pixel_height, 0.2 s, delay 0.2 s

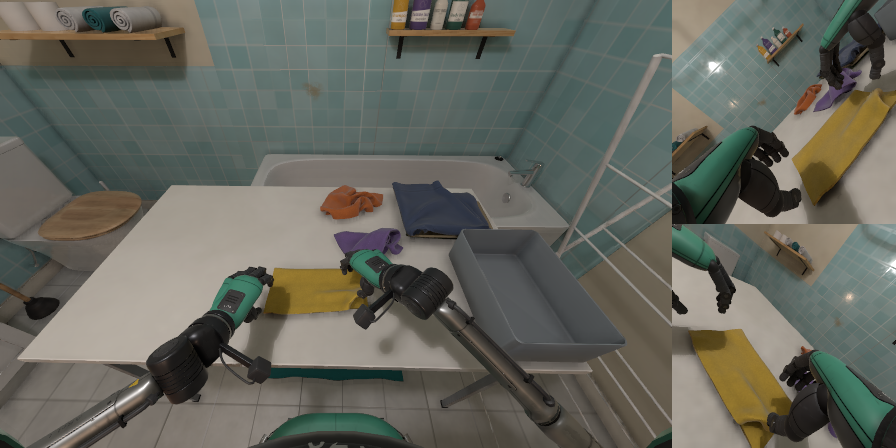R 42 489 300, -18 96 20, -49 -26 83, 47, tips 15 16 124, 21 78 125, 4 78 125, -12 78 122, -27 81 109. L -167 489 259, 1 89 45, -26 44 -86, 47, tips 15 -16 125, 21 -78 125, 4 -78 125, -12 -78 122, -28 -80 109. Base. Head 0 41. Camera 573, 0 70 71, 100 0 0

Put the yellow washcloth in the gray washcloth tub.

R343277084491479492505t500497500i500503500m500503500r500503500l500502500 L246287106482507501500t500500500i500499500m500500500r499500500l500500500 B500500500
